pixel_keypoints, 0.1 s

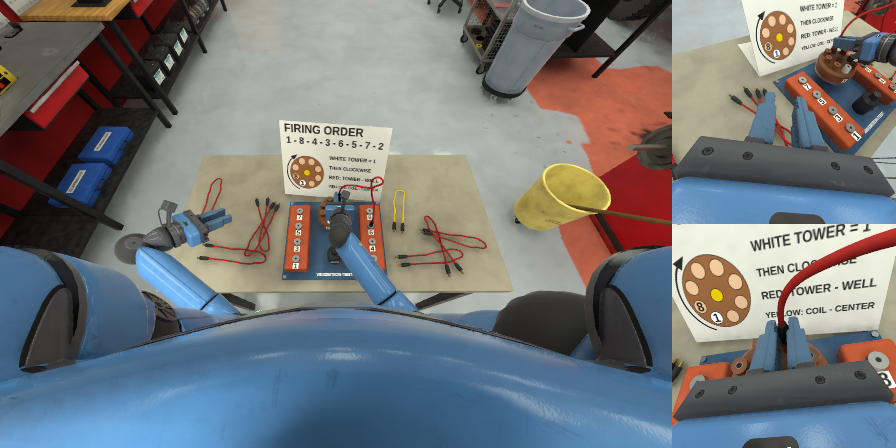R 13 -104 841, 0 -62 78, 100 0 0, 14. L -348 -25 696, 61 -38 69, 73 61 -31, 23. Base. Head 0 63. Camera 832, 0 -46 -89

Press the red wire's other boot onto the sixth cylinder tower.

R503484500500457501505457501 L346509501 B500500500
